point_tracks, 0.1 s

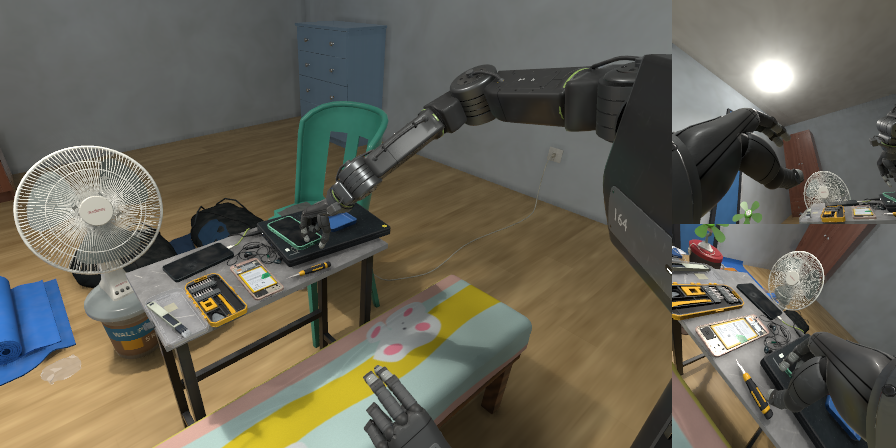R -51 38 956, -8 90 44, -81 -32 49, 18, tips 13 18 104, 13 60 105, 6 36 62, -8 34 56, -18 33 50. L 59 201 495, -43 -28 86, 43 77 47, 41, tips 12 -13 105, 20 -66 106, 5 -66 105, -8 -34 55, -18 -33 50. Camera 602, 0 -87 -50
0: (316.5, 191.6, 0.903)
1: (319.8, 242.3, 0.946)
2: (306.9, 236.8, 0.965)
3: (0.013, 0.018, 0.104)
4: (0.013, 0.060, 0.105)
5: (0.006, 0.036, 0.062)
6: (-0.008, 0.034, 0.056)
7: (-0.018, 0.033, 0.050)
10: (451.0, 469.3, 0.392)
11: (393.5, 404.2, 0.509)
12: (374.6, 374.8, 0.481)
13: (0.012, -0.013, 0.105)
14: (0.020, -0.066, 0.106)
15: (0.005, -0.066, 0.105)
16: (-0.008, -0.034, 0.055)
17: (-0.018, -0.033, 0.050)

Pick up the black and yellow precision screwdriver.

0: (327.5, 191.8, 0.918)
1: (328.4, 242.2, 0.959)
2: (317.7, 235.7, 0.983)
3: (0.013, 0.017, 0.104)
6: (-0.009, 0.034, 0.056)
7: (-0.018, 0.032, 0.050)
10: (451.0, 469.6, 0.392)
11: (393.5, 404.4, 0.509)
12: (374.6, 375.0, 0.480)
17: (-0.018, -0.033, 0.049)
